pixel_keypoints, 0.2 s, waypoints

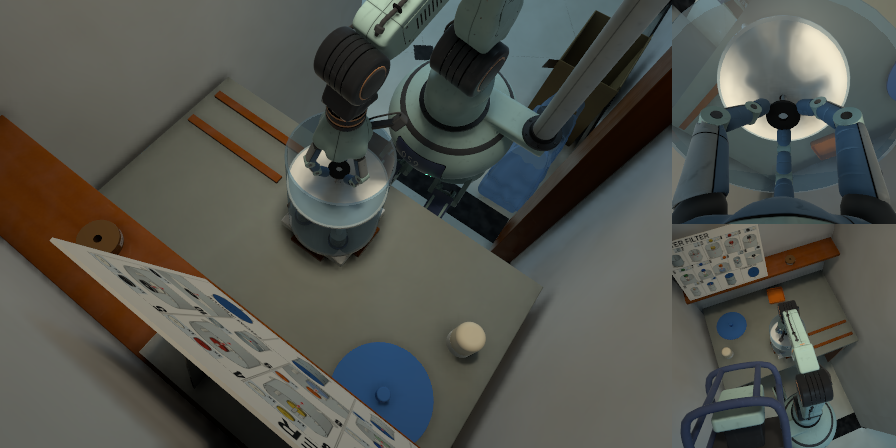R 5 -98 823, -6 41 91, -30 86 -41, 33, tips 0 -26 146, 21 12 146, -20 12 145. Base. Camera 916, 6 -41 -91

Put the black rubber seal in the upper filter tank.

R507360509505406504498433512t500511496i486491493m513492494 B500500500
